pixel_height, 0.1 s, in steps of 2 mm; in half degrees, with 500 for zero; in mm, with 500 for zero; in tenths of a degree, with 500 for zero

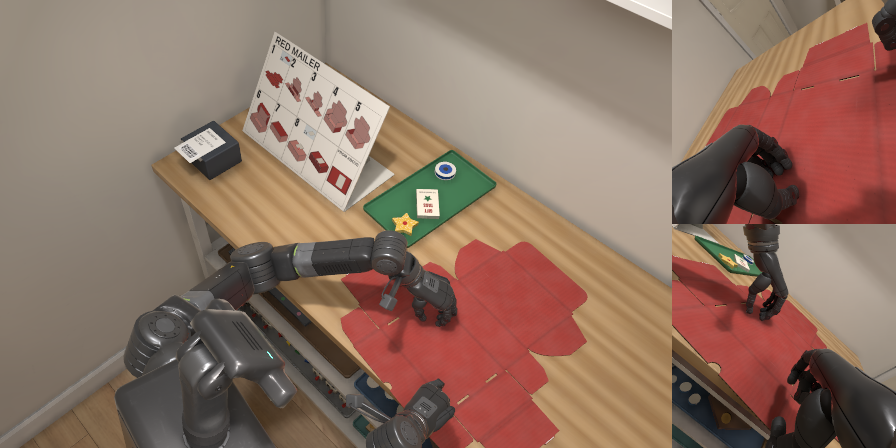R 166 1206 488, 13 98 16, 62 -21 76, 27, tips 16 17 107, 16 76 107, 6 44 74, -10 40 66, -21 39 60. L 203 1226 713, 3 100 -1, -97 3 25, 20, tips 15 -29 125, 21 -64 125, 4 -65 125, -12 -65 122, -28 -67 110. Base. Camera 2045, -1 78 63, 100 1 0

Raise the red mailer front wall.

R423412417502500499499t500500500i500500500m500500500l501500500 L430319406500500500499t500500500i500501501m500500500r500500500l500500500 B500500500
